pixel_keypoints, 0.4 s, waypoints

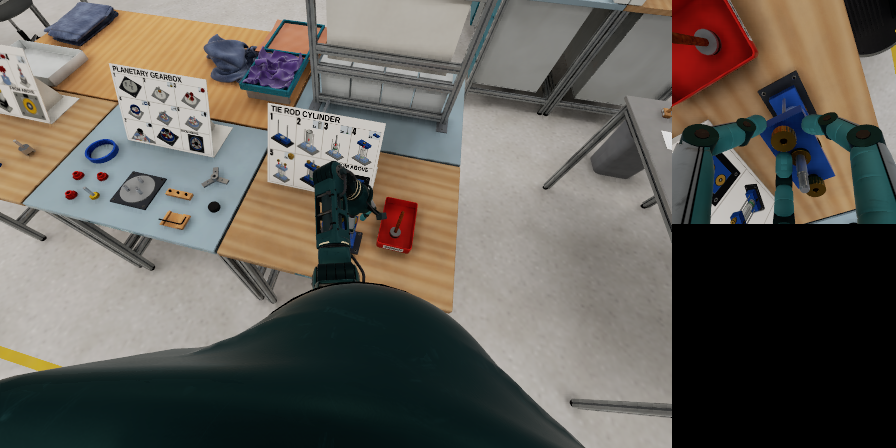R 55 -14 883, 1 50 87, -95 26 -14, 42, tips 0 -29 152, 25 15 152, -26 15 153. Base. Camera 1720, 0 -50 -87

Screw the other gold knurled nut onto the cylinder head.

R518460502527487504506498500t500501500i500500500m500500500 B500500500
